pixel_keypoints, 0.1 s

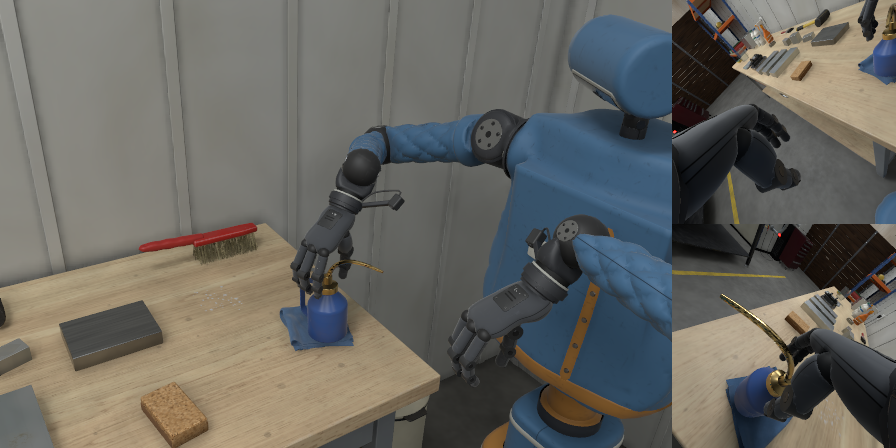R -14 106 1149, -3 89 45, -65 32 -69, 65, tips 17 5 124, 27 87 125, 6 88 125, -16 87 122. L 212 198 881, -3 89 46, 96 -10 26, 45, tips 17 -16 124, 26 -77 125, 6 -77 125, -15 -77 121. Camera 742, 3 -89 -45

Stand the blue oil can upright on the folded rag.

R495472486508547489476574485t500500500i500501500m500500500r500500500 L657599500665697501623707499t500500500i500500500m500500500r500500500
